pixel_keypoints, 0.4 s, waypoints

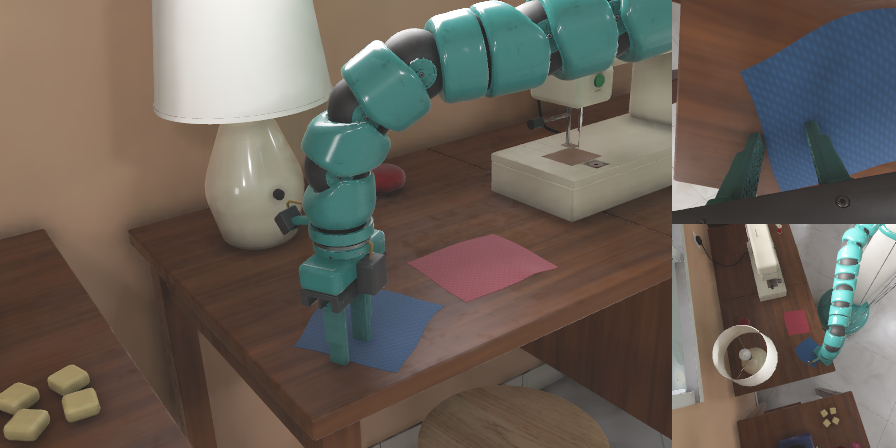R 17 134 854, 8 91 41, 50 -39 77, 41. Camera 1234, -7 -92 -40

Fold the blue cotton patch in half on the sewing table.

R510533507508686516526659498
